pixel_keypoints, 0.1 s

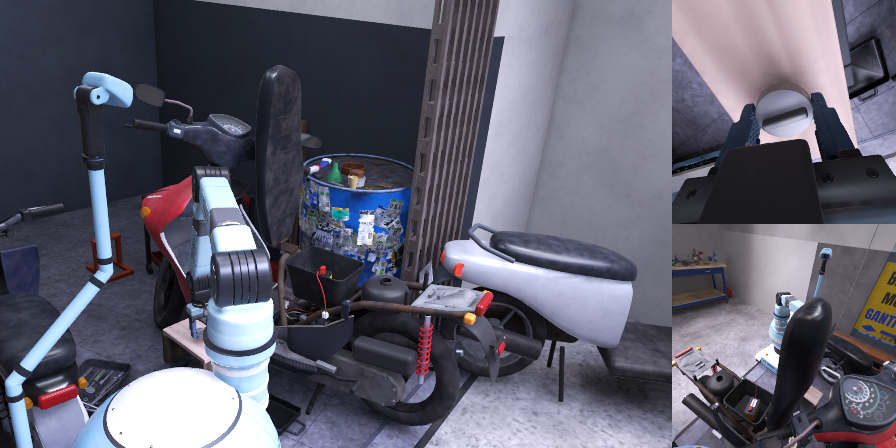R -509 408 2158, -7 92 39, 79 -19 58, 54. Camera 1674, 7 -92 -39

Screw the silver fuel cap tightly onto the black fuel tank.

R367604493360649495376641492
